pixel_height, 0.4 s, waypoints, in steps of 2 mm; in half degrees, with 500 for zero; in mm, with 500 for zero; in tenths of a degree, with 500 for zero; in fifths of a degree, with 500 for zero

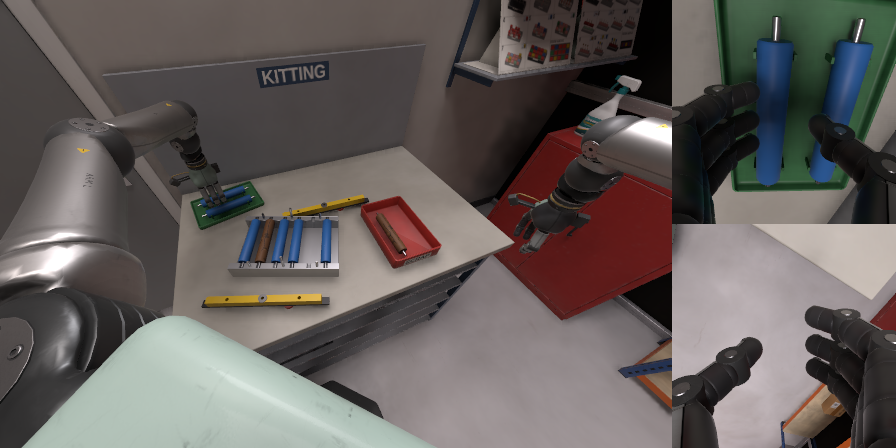R 524 492 375, 9 100 3, 56 -8 83, 32, tips 0 -26 145, 23 24 146, 0 24 146, -23 24 147. L -449 553 628, -5 100 7, -56 -8 83, 37, tips 0 28 145, 23 -26 146, 0 -26 146, -23 -26 146. Base. Head 23 48. Camera 1480, 0 75 67, 100 0 0

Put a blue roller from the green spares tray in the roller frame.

R525241494t500500500i500500500m500500500r500500500 L222205442500500499499t500498500i500501500m500501500r500501500 B500500500
